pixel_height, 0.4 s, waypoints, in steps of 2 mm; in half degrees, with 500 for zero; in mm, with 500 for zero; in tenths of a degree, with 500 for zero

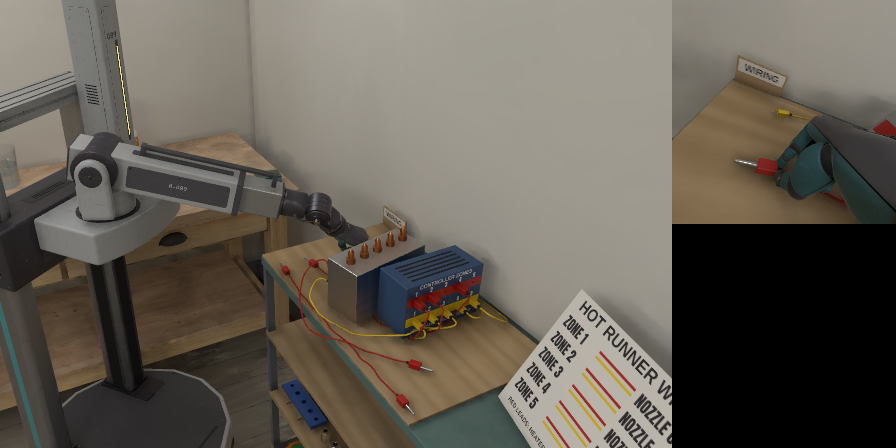R 59 1009 1653, -5 97 23, 97 0 22, 0, tips 11 38 122, 17 54 121, 6 36 84, -9 31 76, -18 32 69. Base. Camera 1884, 1 48 88, 100 -1 0

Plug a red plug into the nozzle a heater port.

R354252437500508500500t505504499i500499500m500500500r500500500l501500500
